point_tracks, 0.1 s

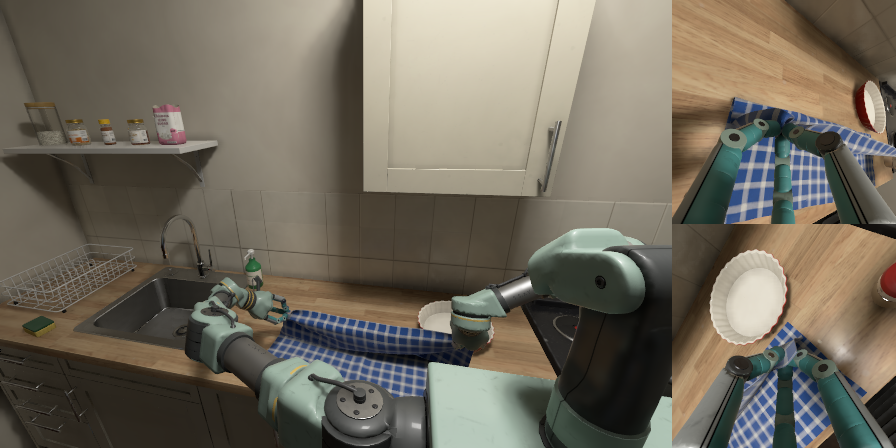R 369 326 847, 31 55 77, -5 82 -57, 1, tips 0 -8 148, 2 6 148, -9 7 148. L -179 305 1048, 59 42 69, 58 -81 0, 4, tips 0 6 147, 11 -6 147, -8 -7 147. Camera 786, -3 -93 -37
0: (468.1, 327.1, 0.755)
1: (466.2, 335.6, 0.853)
2: (467.7, 343.4, 0.841)
3: (0.000, -0.008, 0.148)
4: (0.002, 0.006, 0.148)
5: (-0.009, 0.007, 0.148)
10: (256.6, 302.7, 0.965)
11: (285.2, 308.3, 1.048)
12: (281.1, 313.9, 1.048)
13: (0.000, 0.006, 0.147)
14: (0.011, -0.006, 0.147)
15: (-0.008, -0.007, 0.147)

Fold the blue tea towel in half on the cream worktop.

0: (469.2, 322.3, 0.760)
1: (466.4, 329.6, 0.862)
2: (468.5, 340.9, 0.845)
3: (0.000, 0.010, 0.139)
4: (-0.016, -0.009, 0.134)
5: (0.011, -0.006, 0.135)
10: (260.7, 299.6, 0.973)
11: (287.2, 304.8, 1.061)
12: (283.4, 309.9, 1.061)
13: (0.000, -0.008, 0.139)
14: (-0.007, 0.004, 0.135)
15: (0.009, 0.005, 0.135)
